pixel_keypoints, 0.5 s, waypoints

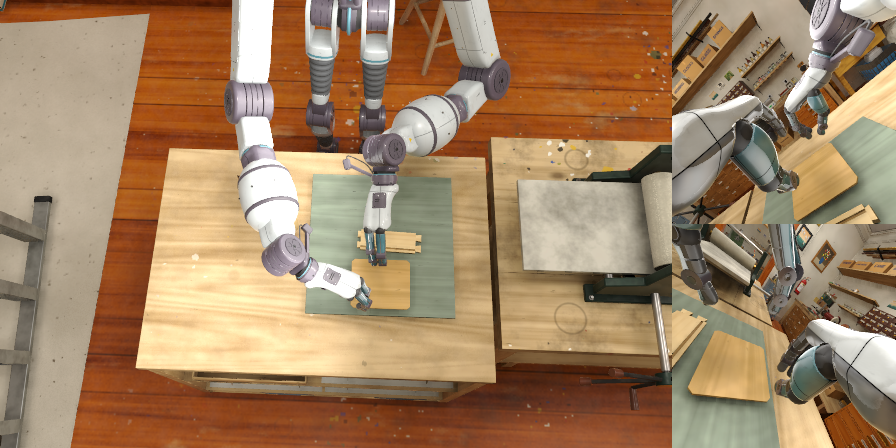R 51 194 1579, 31 51 81, 86 22 -46, 15, tips 22 41 153, 30 76 155, 6 76 154. L 110 61 1553, 12 76 64, 14 -65 75, 69, tips 21 -13 153, 30 -102 155, 6 -103 155. Base. Camera 1636, -2 -35 -94

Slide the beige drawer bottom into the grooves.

R524594502529616504541622505t500500500i500500500m500500500 L549502538546537536546569541i500500500m500500500 B500500500
